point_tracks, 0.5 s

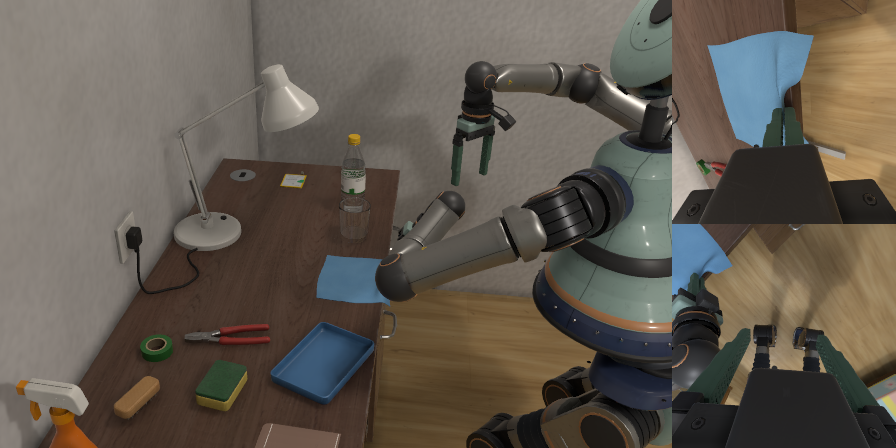R 303 -112 1617, -1 86 51, 80 -30 52, 80. L 114 115 1638, -57 67 48, 81 56 18, 2. Camera 950, 1 -86 -51
0: (474.4, 124.3, 1.556)
1: (453.0, 179.5, 1.590)
2: (483.8, 167.9, 1.643)
10: (417.1, 238.6, 1.580)
11: (388.5, 275.5, 1.640)
12: (380.7, 270.2, 1.636)

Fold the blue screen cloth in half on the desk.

0: (474.4, 124.3, 1.556)
1: (453.0, 179.5, 1.591)
2: (483.8, 167.9, 1.643)
10: (378.2, 222.3, 1.572)
11: (378.2, 267.9, 1.632)
12: (369.5, 266.8, 1.634)
